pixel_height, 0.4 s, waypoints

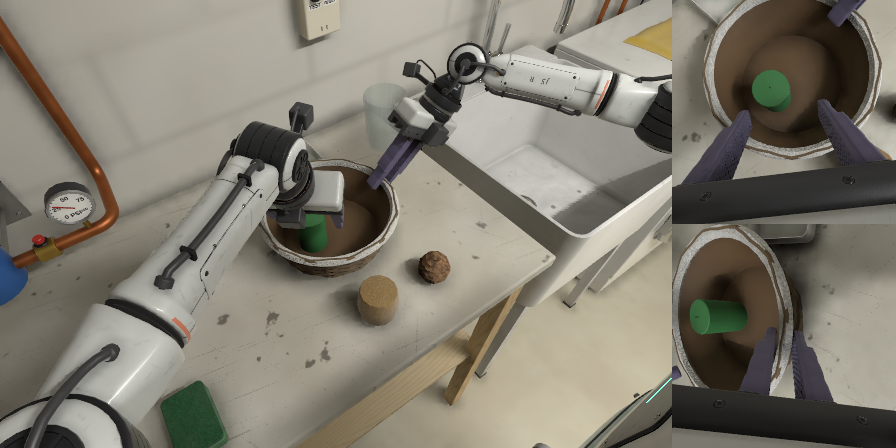R 53 554 573, -56 81 -19, 69 58 44, 19. L -69 499 434, 5 89 45, 99 0 -11, 81. Camera 632, -4 76 64, 100 6 0

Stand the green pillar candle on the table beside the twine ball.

R378180078500500500498 L303218112501499500497
